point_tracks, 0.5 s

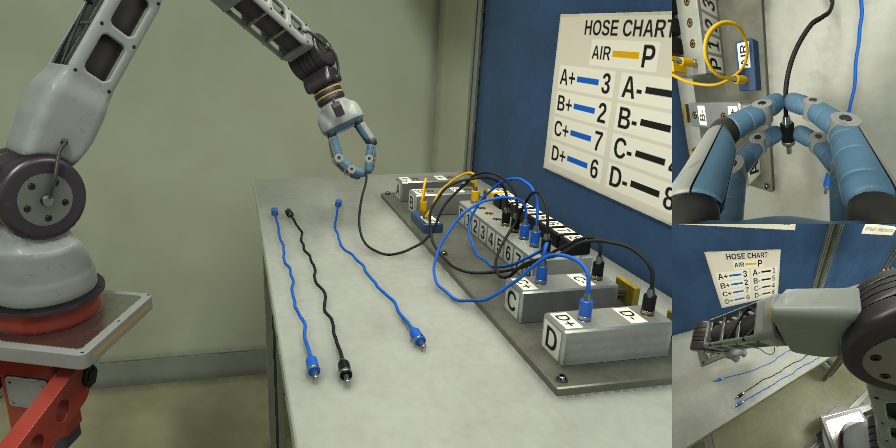R 57 -115 1245, 43 90 3, -90 43 0, 0, tips 18 -6 148, 18 8 147, -18 16 147, -18 -9 147. Base. Camera 402, 0 -95 -32
0: (337.7, 114.6, 1.242)
1: (367.0, 165.3, 1.245)
2: (358.3, 169.5, 1.245)
3: (0.018, -0.006, 0.148)
4: (0.018, 0.008, 0.147)
5: (-0.018, 0.016, 0.147)
6: (-0.018, -0.009, 0.147)
base: (0.000, 0.000, 0.000)

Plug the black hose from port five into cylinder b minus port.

0: (353.6, 124.1, 1.288)
1: (400.5, 155.0, 1.273)
2: (395.3, 160.3, 1.262)
3: (0.018, 0.009, 0.141)
4: (0.018, -0.012, 0.137)
5: (-0.018, -0.004, 0.139)
6: (-0.018, 0.011, 0.138)
